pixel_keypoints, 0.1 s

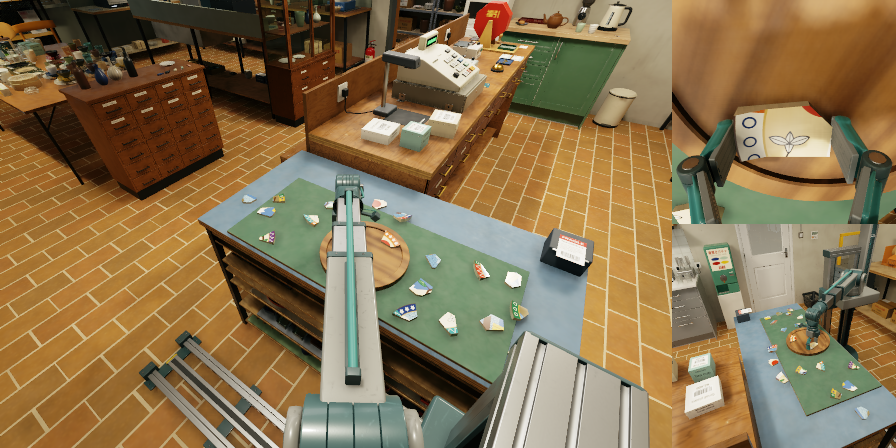R 36 56 1067, 0 74 67, -8 67 -74, 74. Base. Camera 1601, 0 -74 -68

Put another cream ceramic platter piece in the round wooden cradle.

R510479492510507489508533496
